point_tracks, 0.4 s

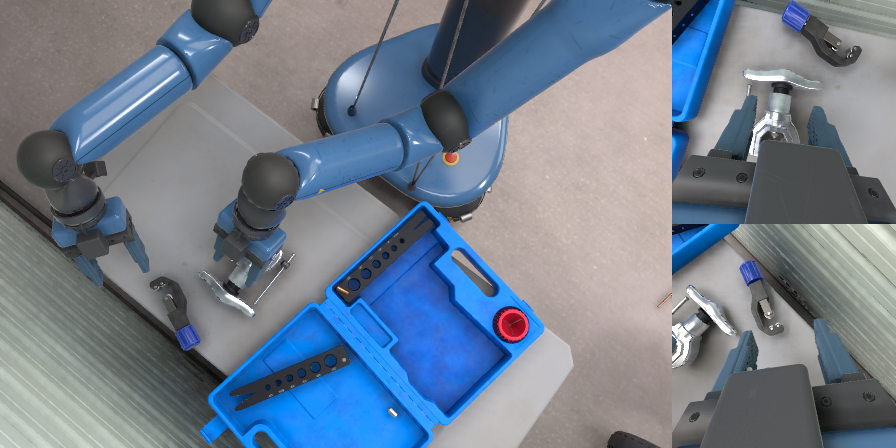R -336 69 880, 12 67 73, -96 28 -10, 62. L -159 66 913, -33 55 77, -78 -61 10, 56. Camera 1015, 0 -16 -99
0: (85.1, 214.5, 0.793)
1: (145.3, 259.7, 0.884)
2: (93.1, 274.8, 0.876)
10: (252.6, 223.2, 0.821)
11: (218.6, 249.2, 0.917)
12: (254.6, 278.3, 0.910)

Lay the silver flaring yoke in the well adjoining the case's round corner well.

0: (93.7, 218.4, 0.822)
1: (151.2, 261.8, 0.913)
2: (100.6, 276.4, 0.905)
10: (255.2, 226.6, 0.850)
11: (221.9, 251.4, 0.947)
12: (257.0, 279.8, 0.939)
